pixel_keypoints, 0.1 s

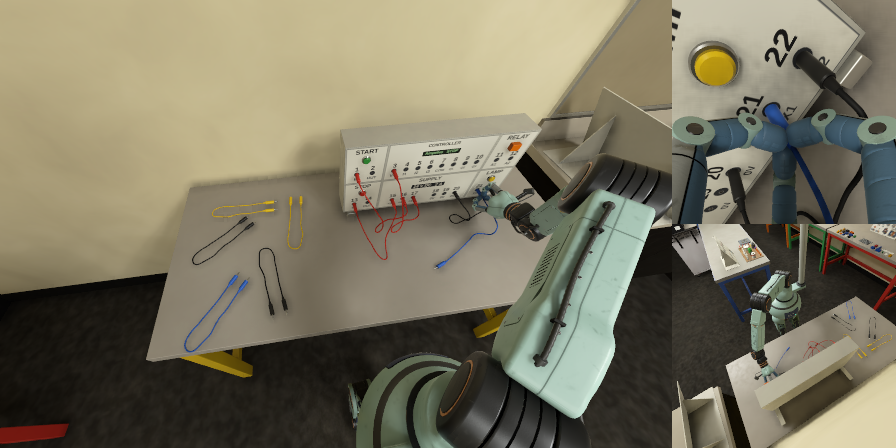R 535 -107 935, -13 -43 89, 7 89 44, 3, tips 0 -6 129, 9 5 132, -10 6 131. Base. Head -9 54. Camera 762, 0 -58 -81

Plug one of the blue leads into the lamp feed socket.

R666471506643451508642456503t500502500i492495495m508495495 B500500500 E501500
